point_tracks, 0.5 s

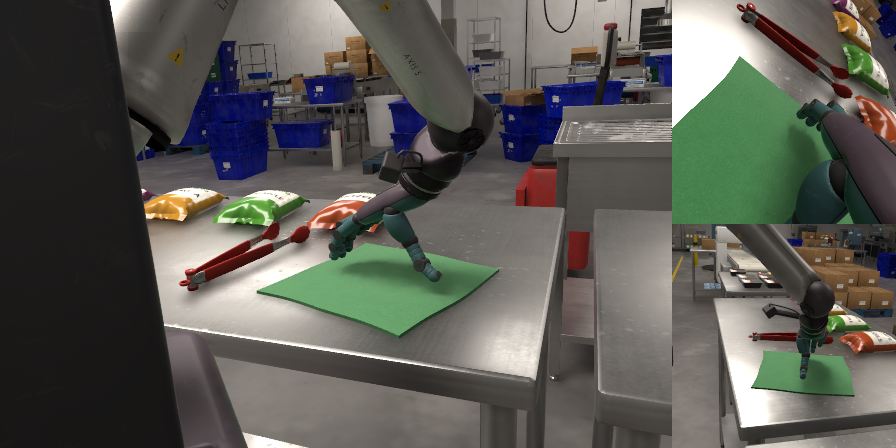R 64 67 771, 7 96 27, -75 -13 65, 96, tips 15 -36 106, 21 129 107, 4 130 108, -13 131 104, -31 125 83. Camera 297, -7 -96 -27
0: (377.3, 186.9, 0.738)
1: (416.8, 280.2, 0.733)
2: (349.2, 264.2, 0.809)
3: (0.015, -0.036, 0.106)
4: (0.021, 0.129, 0.107)
5: (0.004, 0.130, 0.108)
6: (-0.013, 0.131, 0.104)
7: (-0.031, 0.125, 0.083)

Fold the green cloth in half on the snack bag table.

0: (377.5, 195.8, 0.741)
1: (416.9, 288.8, 0.737)
2: (349.6, 272.0, 0.812)
7: (-0.031, 0.125, 0.084)
